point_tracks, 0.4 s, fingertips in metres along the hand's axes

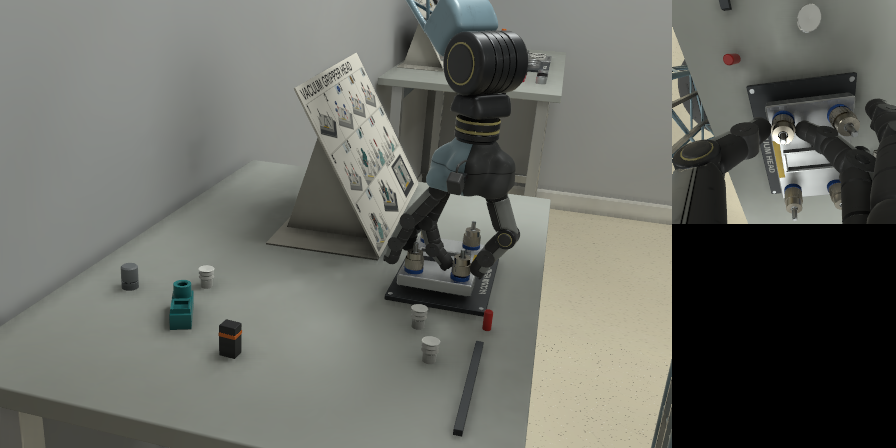R 179 49 1090, -5 93 35, -89 -20 40, 25, tips 0 -26 175, 30 95 176, 0 23 178, -30 94 177. Base. Camera 488, 5 -93 -35
0: (470.5, 177.2, 1.047)
1: (476.2, 261.1, 1.081)
2: (445.7, 254.1, 1.099)
3 thumb: (0.000, -0.026, 0.175)
4 index: (0.030, 0.095, 0.176)
5 middle: (0.000, 0.023, 0.178)
6 ring: (-0.030, 0.094, 0.177)
base: (0.000, 0.000, 0.000)

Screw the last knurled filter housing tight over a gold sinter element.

0: (469.5, 177.5, 1.047)
1: (475.2, 256.3, 1.097)
2: (445.3, 259.6, 1.081)
3 thumb: (0.000, -0.027, 0.175)
4 index: (0.030, 0.098, 0.175)
5 middle: (0.000, 0.024, 0.177)
6 ring: (-0.030, 0.098, 0.175)
